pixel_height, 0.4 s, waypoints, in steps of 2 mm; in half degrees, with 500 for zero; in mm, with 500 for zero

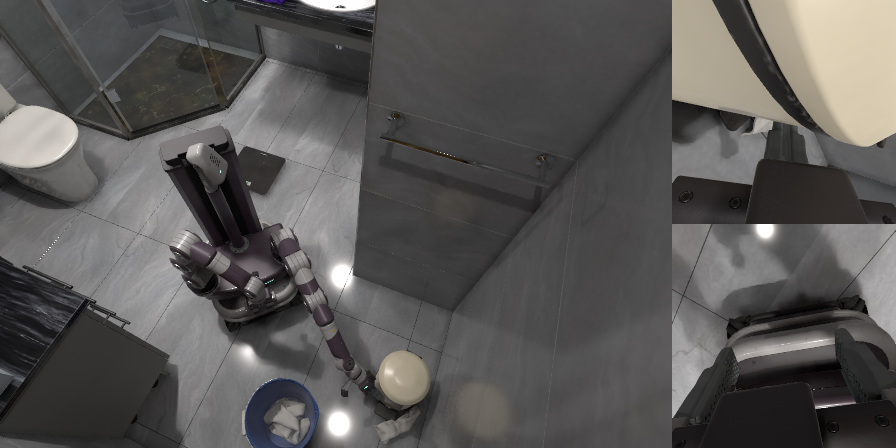R -304 1563 514, 0 100 0, -92 0 -39, 94. L 172 1768 201, 64 61 -47, 19 -72 -66, 0. Camera 1950, 0 87 50, 100 0 0

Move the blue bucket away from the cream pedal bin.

R262306194 L385388091501495500500
